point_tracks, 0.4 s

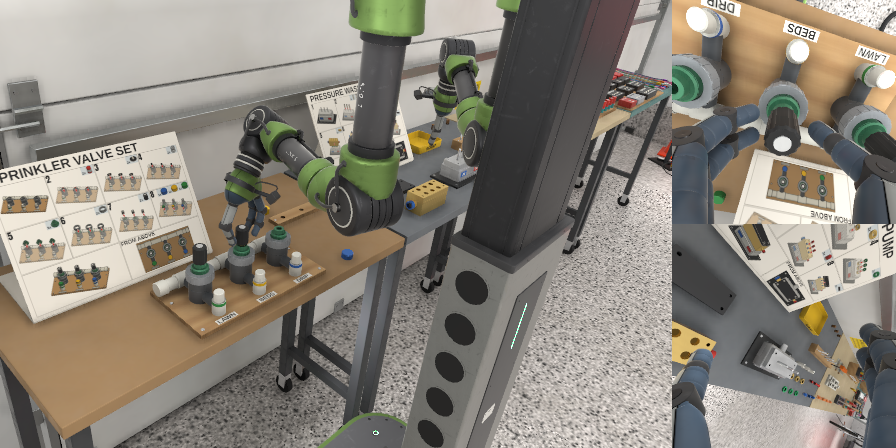R 274 -310 1639, -15 25 96, 0 -97 25, 126, tips 0 -75 146, 12 74 147, -12 74 147. L -204 20 1231, -11 85 51, -52 38 -76, 43, tips 0 31 145, 12 -30 147, -12 -29 147. Camera 792, 11 -86 -50
0: (443.9, 96.7, 1.524)
1: (430.9, 139.3, 1.621)
2: (428.8, 92.7, 1.657)
3: (0.000, -0.075, 0.146)
4: (0.012, 0.074, 0.147)
5: (-0.012, 0.074, 0.147)
10: (242.5, 183.2, 1.170)
11: (231.4, 238.3, 1.207)
12: (250.3, 226.8, 1.255)
13: (0.000, 0.031, 0.145)
14: (0.012, -0.030, 0.147)
15: (-0.012, -0.029, 0.147)

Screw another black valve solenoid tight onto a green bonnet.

0: (444.0, 96.7, 1.524)
1: (431.0, 139.3, 1.621)
2: (428.9, 92.7, 1.657)
10: (242.2, 183.1, 1.170)
11: (232.4, 238.1, 1.208)
12: (249.2, 226.7, 1.255)
13: (0.000, 0.027, 0.145)
14: (0.012, -0.026, 0.147)
15: (-0.012, -0.026, 0.147)
